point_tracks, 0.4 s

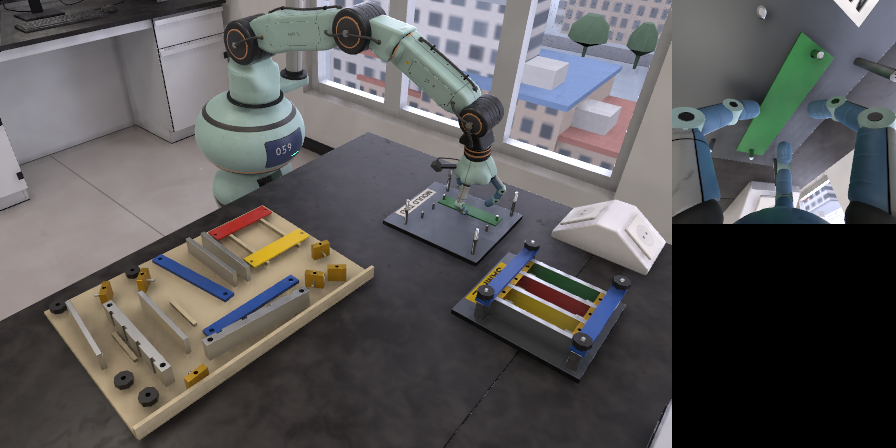R 337 -51 1283, 10 72 69, 63 -58 51, 57, tips 0 -37 138, 31 18 139, -32 19 138. Base. Camera 733, 0 -82 -58
0: (475.0, 163.8, 1.200)
1: (463.2, 211.3, 1.263)
2: (478.7, 193.6, 1.302)
3: (0.000, -0.037, 0.138)
4: (0.031, 0.018, 0.139)
5: (-0.032, 0.019, 0.138)
base: (0.000, 0.000, 0.000)

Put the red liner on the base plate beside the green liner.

0: (474.5, 140.2, 1.164)
1: (462.2, 190.3, 1.228)
2: (479.3, 173.1, 1.266)
3: (0.000, -0.038, 0.138)
4: (0.032, 0.018, 0.138)
